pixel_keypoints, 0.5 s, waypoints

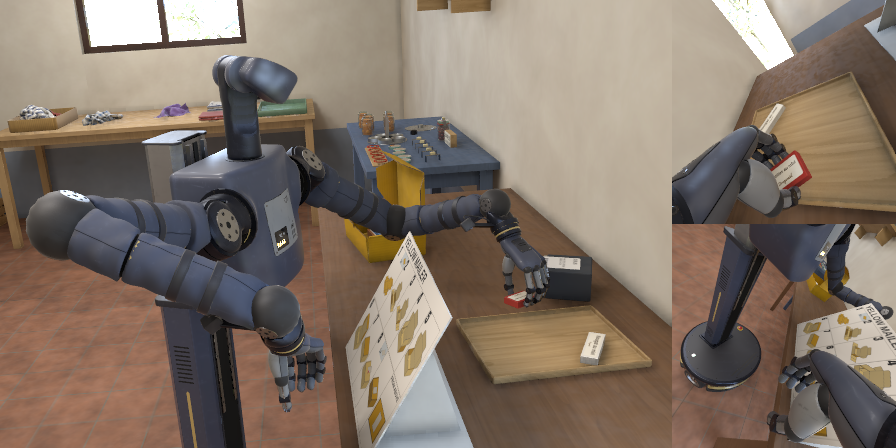R -73 276 1124, 6 95 30, 15 -31 94, 42, tips 15 18 124, 21 75 126, 4 75 125, -12 75 121, -28 78 109. L 419 167 1570, 4 96 28, -52 -22 83, 37, tips 16 -20 124, 20 -72 125, 4 -72 125, -13 -71 122, -28 -69 110. Base. Camera 1517, -6 -95 -31

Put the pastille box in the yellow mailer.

R448651500450765502458736498t500500501l500500500 L664506545654576535670581549t500480496i500511498m500506499r500503499l500500500 B500500500
